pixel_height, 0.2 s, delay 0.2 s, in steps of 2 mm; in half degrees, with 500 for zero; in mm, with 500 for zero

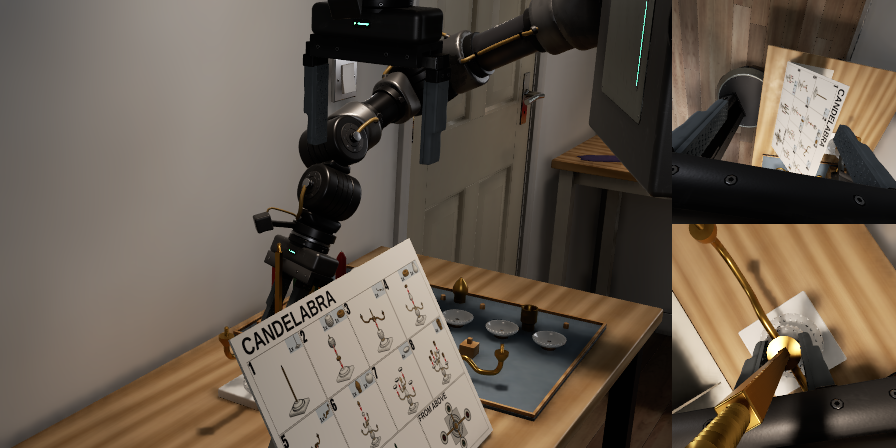R -70 588 1340, -35 90 -27, -61 0 79, 31. L 39 199 872, 0 100 0, -83 0 55, 110. Camera 1507, 1 31 95, 100 -3 0

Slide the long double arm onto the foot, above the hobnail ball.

R278322459500500500516 L371139654
